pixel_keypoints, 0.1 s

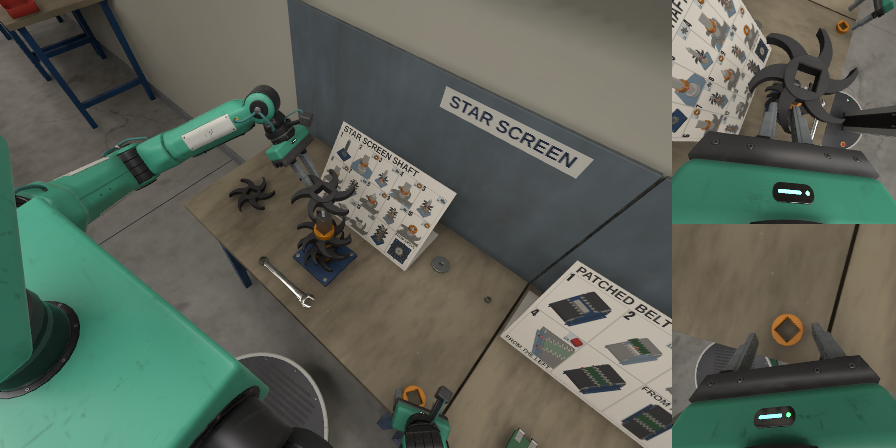R 193 427 789, 16 7 98, 94 30 -17, 80. L -65 -119 840, 48 72 50, -54 69 -47, 20. Base. Camera 956, 2 -55 -83

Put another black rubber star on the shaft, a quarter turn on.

R583803500 L449379518472442521477434510 B500500500
